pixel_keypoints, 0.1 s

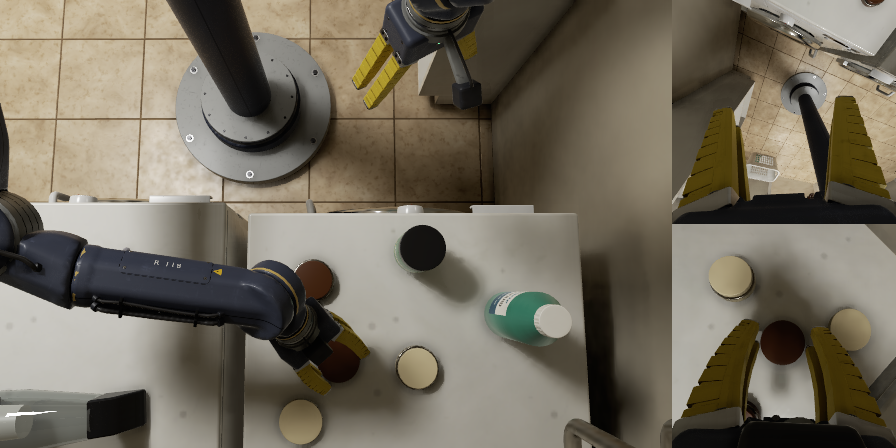R 6 233 863, 42 56 72, -74 66 -8, 64. L 101 -201 679, 0 13 99, -88 47 -6, 110. Camera 934, 0 -13 -99

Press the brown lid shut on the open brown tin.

R471666502526678503481740501 L592199500532303500621235500
